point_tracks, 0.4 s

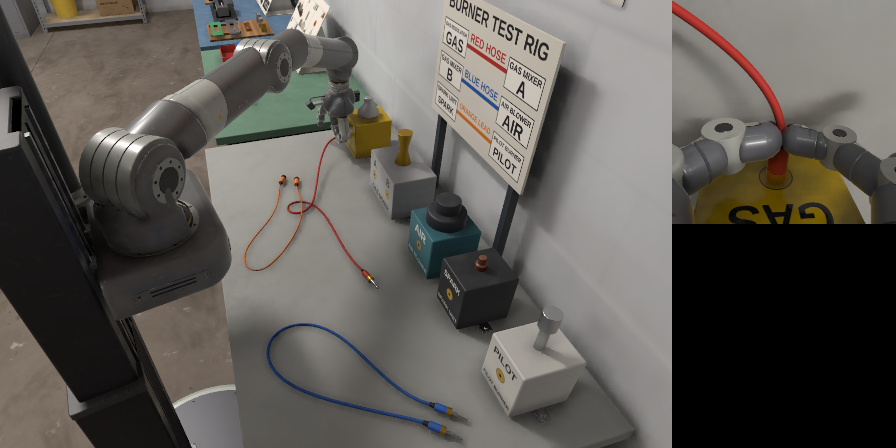R 7 -281 1506, -1 68 74, -32 -70 64, 0, tips 0 -14 159, 30 95 176, 0 9 161, -30 95 176. Base. Camera 804, -2 -77 -64
0: (337.7, 102.9, 1.418)
1: (338.1, 137.1, 1.500)
2: (336.1, 133.5, 1.513)
3: (0.000, -0.014, 0.159)
4: (0.030, 0.095, 0.176)
5: (0.000, 0.009, 0.161)
6: (-0.030, 0.095, 0.176)
base: (0.000, 0.000, 0.000)

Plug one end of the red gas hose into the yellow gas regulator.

0: (341.0, 102.5, 1.419)
1: (341.7, 136.7, 1.501)
2: (339.6, 133.0, 1.514)
3: (0.000, 0.006, 0.145)
4: (0.030, 0.095, 0.177)
5: (0.000, -0.022, 0.137)
6: (-0.030, 0.094, 0.176)
